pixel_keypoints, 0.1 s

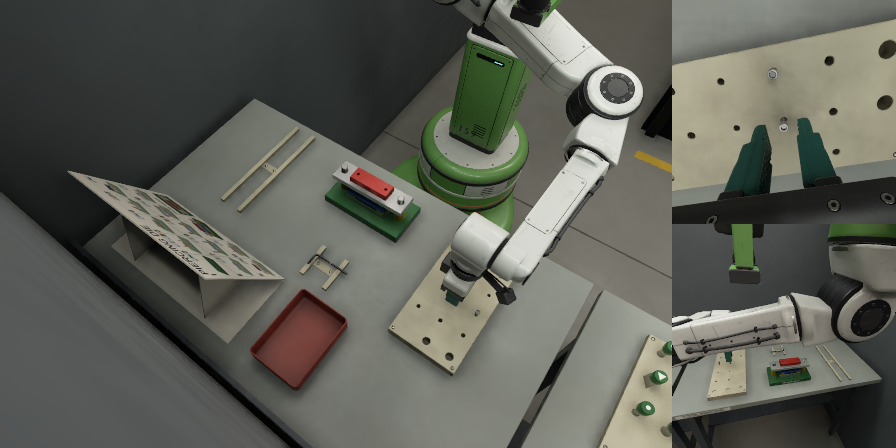R 256 144 981, 6 53 85, -61 69 -38, 28. Base. Camera 993, -6 -53 -85

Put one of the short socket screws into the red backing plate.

R629563503 B500500500
